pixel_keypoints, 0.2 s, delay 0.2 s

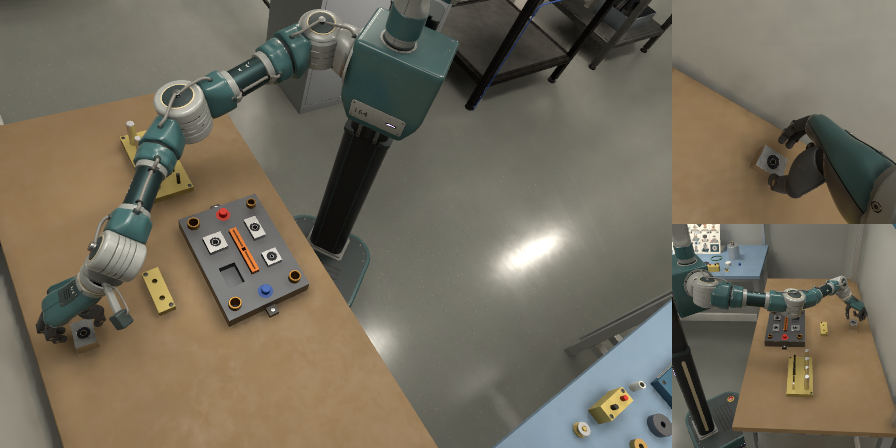R -490 198 868, -21 54 82, -88 26 -39, 48, tips 15 15 124, 24 78 125, 6 78 125, -10 40 66, -22 39 59. Base. Camera 980, 21 -54 -81

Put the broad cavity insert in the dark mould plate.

R229618507263647504228663507t500500500i500500500r500500500l500500500 B500500500
